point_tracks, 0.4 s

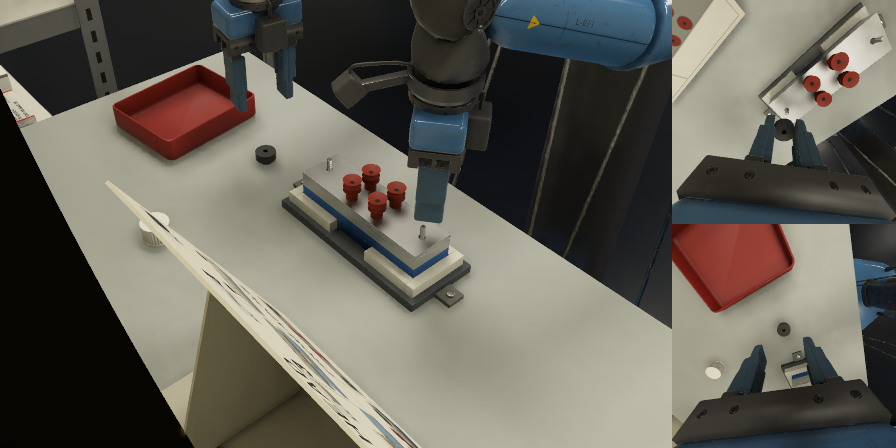R -93 -165 929, -1 74 67, 86 -33 38, 53. L 98 -26 763, 0 74 68, 19 -66 72, 27. Base. Camera 608, 1 -74 -67
0: (255.5, 0.5, 0.849)
1: (234.4, 98.6, 0.915)
2: (286.9, 83.5, 0.943)
10: (441.8, 98.5, 0.682)
11: (432.2, 183.5, 0.780)
12: (427.7, 212.5, 0.747)
base: (0.000, 0.000, 0.000)

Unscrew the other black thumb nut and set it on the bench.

0: (255.4, 0.5, 0.849)
1: (234.5, 98.7, 0.915)
2: (287.0, 83.4, 0.943)
10: (474.2, 115.7, 0.661)
11: (462.8, 204.4, 0.755)
12: (454.0, 227.6, 0.730)
